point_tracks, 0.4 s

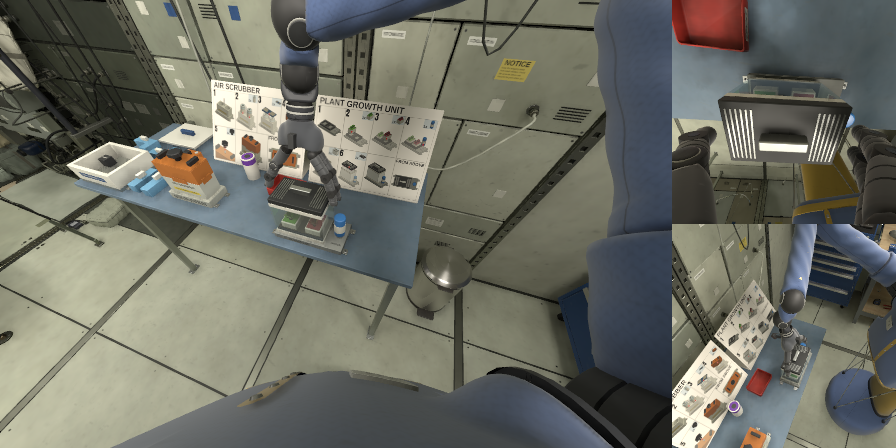R -93 -92 601, -8 81 59, 94 25 -22, 152, tips 0 -98 173, 15 97 175, -15 97 175. Camera 576, 0 -64 -77
0: (299.7, 143.2, 0.531)
1: (272.1, 182.0, 0.620)
2: (330.6, 195.7, 0.583)
3: (0.000, -0.098, 0.173)
4: (0.015, 0.097, 0.175)
5: (-0.015, 0.097, 0.175)

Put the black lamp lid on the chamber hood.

0: (297.6, 112.5, 0.484)
1: (268.1, 159.1, 0.573)
2: (331.3, 172.6, 0.535)
3: (0.000, -0.099, 0.173)
